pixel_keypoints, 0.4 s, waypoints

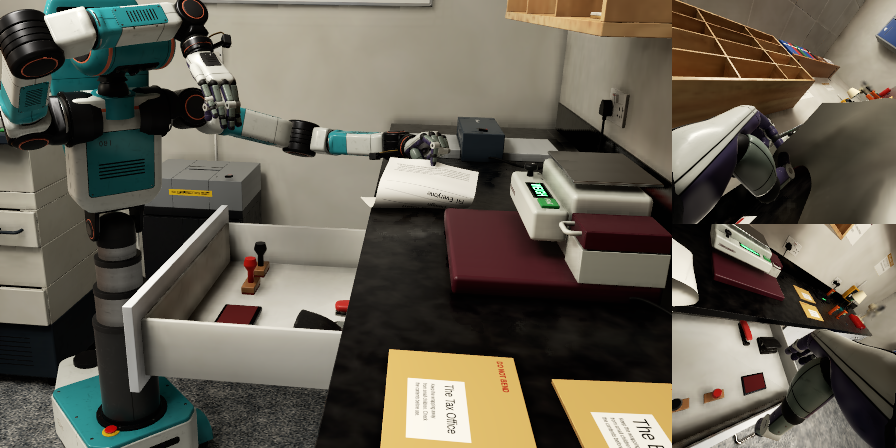R -235 -216 1379, -2 95 32, 62 26 -74, 93, tips 15 -10 122, 21 103 119, 4 105 123, -13 105 119, -28 101 98. L 233 -131 1550, 34 74 -58, -23 67 71, 0, tips 17 -39 104, 20 -52 102, 7 -33 70, -8 -29 64, -17 -31 56. Camera 1354, 1 -95 -32

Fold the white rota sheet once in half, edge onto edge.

R384253500 L576372514595429516599416513t502494496i501506495m500500500r500500499l501500501
